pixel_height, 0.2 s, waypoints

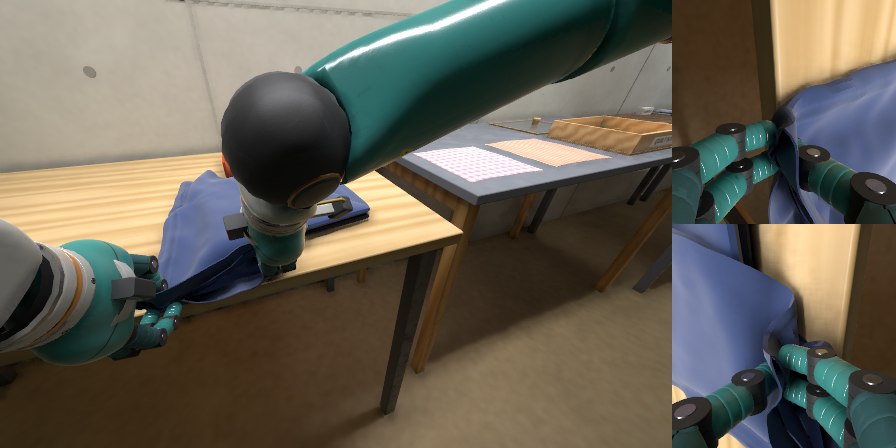R -94 218 283, -29 77 57, 34 64 -69, 0, tips 0 -9 146, 12 5 147, -12 4 147. L -206 235 202, -16 77 62, -18 -64 74, 0, tips 0 5 146, 12 -12 146, -12 -10 148. Base. Head -20 32. Camera 264, 0 53 85, 100 0 0

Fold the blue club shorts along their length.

R270250039500500500500t500532478i500475485m500475485 L158302029500500500500t500478488i500514494m500521490 B500500500
